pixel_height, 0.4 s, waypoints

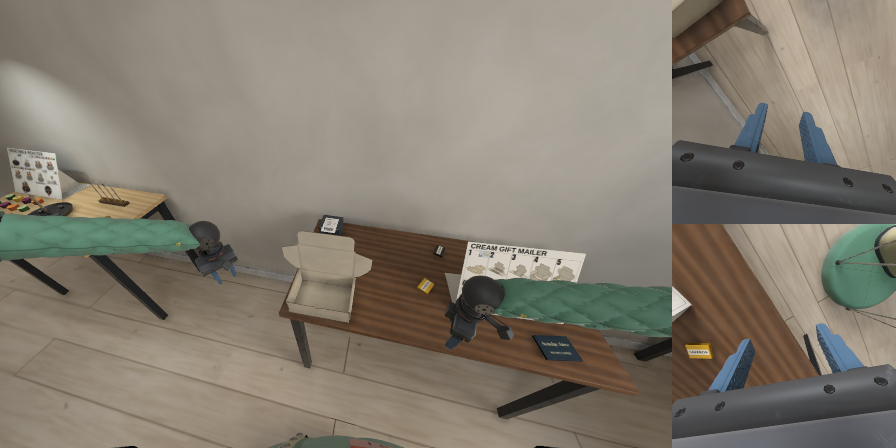R 349 688 286, 0 100 0, -51 0 -86, 74. L -393 677 475, 0 100 0, -78 0 -62, 39. Base. Head 0 41. Camera 909, 0 67 75, 100 0 0

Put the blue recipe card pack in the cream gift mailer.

R452331222500500500500 L222274232500501500500 B503470515 E502500
